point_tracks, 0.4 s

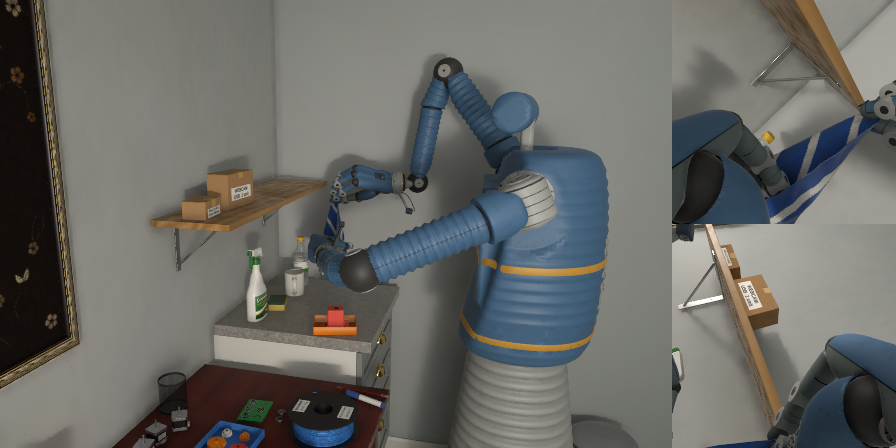R 6 -99 2103, -79 40 47, -62 -49 -62, 0, tips 27 66 199, 37 87 201, 7 81 200, -22 81 193. L 24 81 2090, 58 4 81, 80 13 -58, 29, tips 27 -47 198, 37 -103 199, 7 -102 199, -22 -103 194. Camera 1637, 0 -98 -21
0: (361.7, 184.1, 2.047)
1: (338.1, 198.8, 2.110)
2: (335.0, 196.1, 2.097)
3: (0.027, 0.066, 0.199)
4: (0.037, 0.087, 0.201)
5: (0.007, 0.081, 0.200)
6: (-0.022, 0.081, 0.193)
10: (322.3, 243.8, 1.992)
11: (346.3, 244.9, 2.076)
12: (336.0, 243.0, 2.104)
13: (0.027, -0.047, 0.198)
14: (0.037, -0.103, 0.199)
15: (0.007, -0.102, 0.199)
16: (-0.022, -0.103, 0.194)

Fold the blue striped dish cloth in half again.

0: (361.7, 184.1, 2.047)
1: (338.1, 198.8, 2.110)
2: (334.9, 196.1, 2.097)
3: (0.030, 0.095, 0.187)
4: (0.036, 0.067, 0.193)
5: (0.008, 0.073, 0.195)
10: (321.9, 243.6, 1.991)
11: (344.5, 244.4, 2.078)
12: (337.1, 243.1, 2.099)
13: (0.027, -0.053, 0.198)
14: (0.037, -0.096, 0.199)
15: (0.007, -0.093, 0.199)
16: (-0.022, -0.095, 0.193)
